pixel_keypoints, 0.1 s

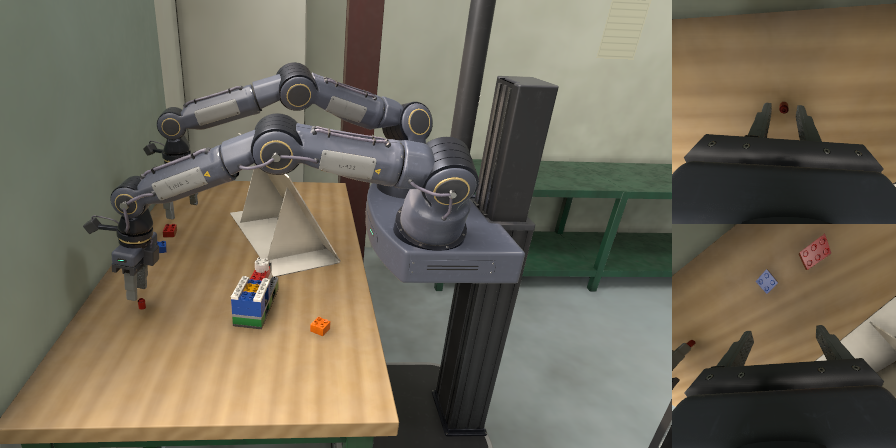R -407 -45 1228, -4 90 43, 33 -39 86, 91. L -438 143 1021, -16 88 44, 9 -43 90, 35. Base. Camera 1439, 4 -90 -43

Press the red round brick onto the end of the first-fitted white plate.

R342409500 L302533505 B500500500
